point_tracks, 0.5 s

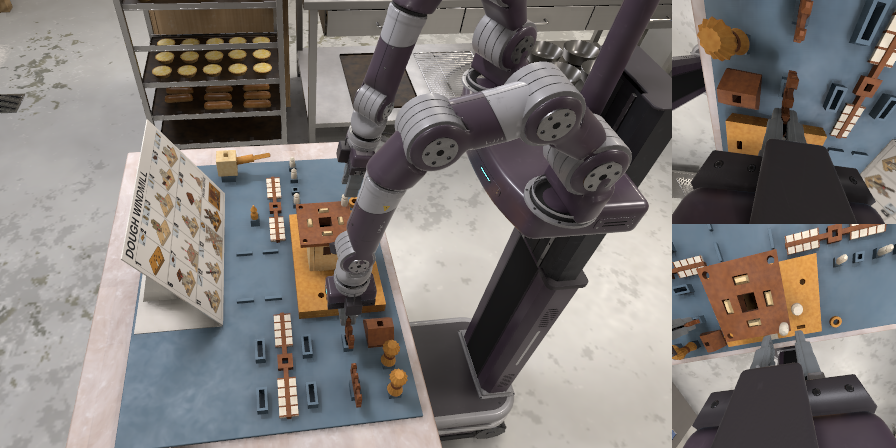R 32 -87 1138, -19 67 72, -13 -74 66, 32. L 24 197 1071, -4 67 75, -99 8 -12, 9. Base. Camera 1914, 5 -67 -74
0: (361.0, 143.0, 1.051)
1: (350.7, 192.7, 1.120)
2: (347.3, 176.9, 1.155)
10: (350.2, 283.2, 0.981)
11: (339.7, 316.4, 1.069)
12: (353.3, 315.1, 1.072)
base: (0.000, 0.000, 0.000)

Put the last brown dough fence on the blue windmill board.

0: (357.7, 153.3, 1.072)
1: (348.2, 201.3, 1.142)
2: (344.7, 185.4, 1.175)
10: (348.7, 288.2, 0.998)
11: (341.3, 320.9, 1.085)
12: (350.7, 319.8, 1.088)
